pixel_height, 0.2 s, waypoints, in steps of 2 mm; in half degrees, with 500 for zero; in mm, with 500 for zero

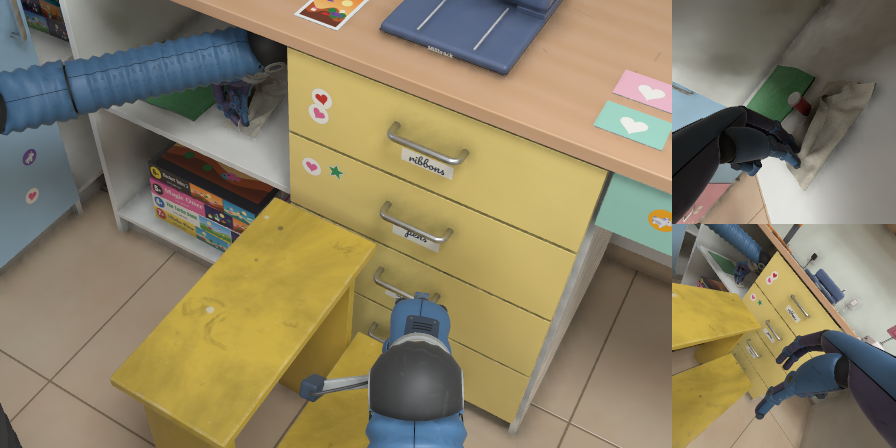R 99 811 512, 4 98 21, 19 -21 96, 65, tips 15 1 143, 24 81 142, 6 81 142, -9 31 71. L -153 1023 1195, 4 100 -3, 79 -5 -61, 0, tips 15 -36 144, 25 -48 143, 6 -48 143, -9 -35 59. Camera 1448, 2 74 67, 100 -3 0

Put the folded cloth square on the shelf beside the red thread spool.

R401366319t500500500i500500500m500500500r500500500 L242117213500500500516t500511501i499490500m500489500r500502507
